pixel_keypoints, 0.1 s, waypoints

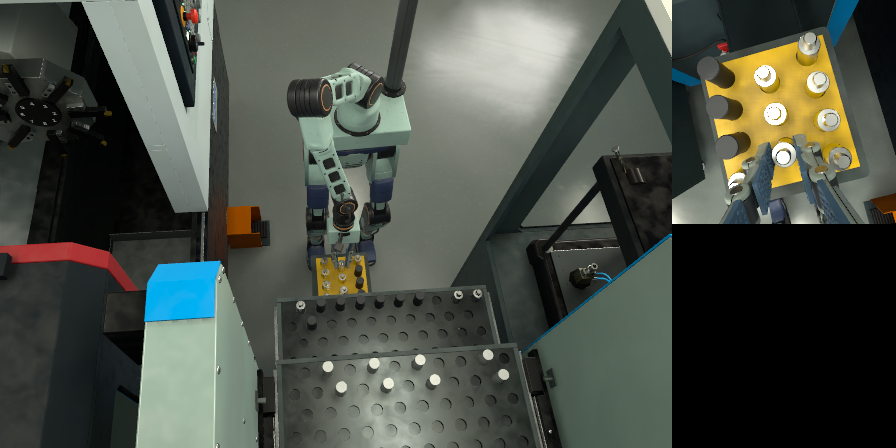R 18 122 1804, -2 68 74, -100 6 -8, 24. Base. Camera 1723, 4 -47 -88

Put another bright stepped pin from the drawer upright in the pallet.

R506519502509555502499557502 B500500500
